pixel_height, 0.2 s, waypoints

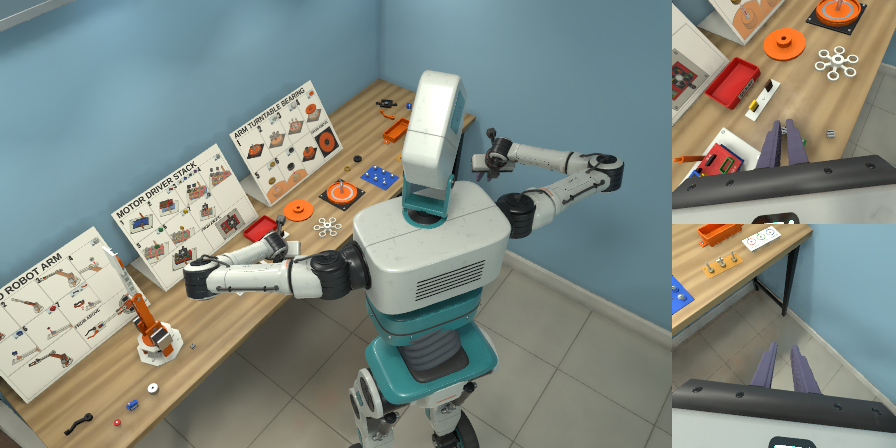R 455 1285 1422, 2 87 50, 100 0 -4, 25. L -227 1383 1184, 1 82 57, 100 0 -3, 11. Base. Camera 1403, -3 72 69, 100 4 0

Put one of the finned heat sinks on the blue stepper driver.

L284251033500500500489
